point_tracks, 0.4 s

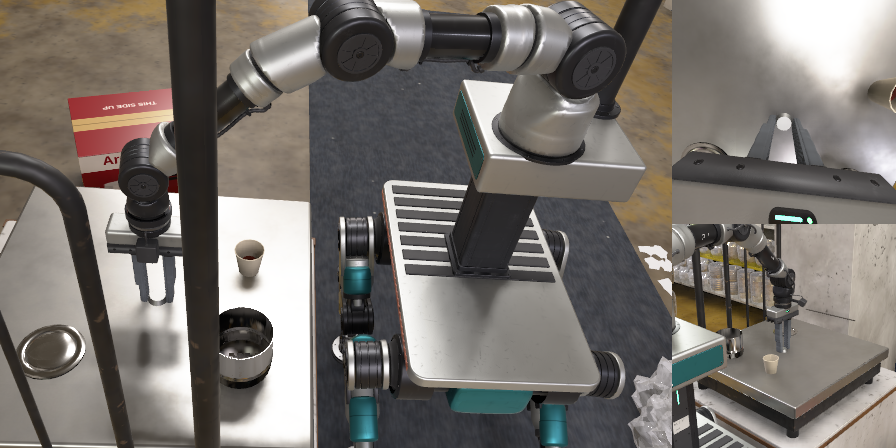R -311 120 1089, -12 73 68, 99 6 12, 31. Camera 1025, 12 -73 -67
0: (151.3, 243.3, 1.008)
1: (141.4, 291.2, 1.087)
2: (171.6, 292.6, 1.092)

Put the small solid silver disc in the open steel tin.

0: (208.4, 252.3, 1.010)
1: (195.3, 299.5, 1.089)
2: (223.6, 300.7, 1.094)
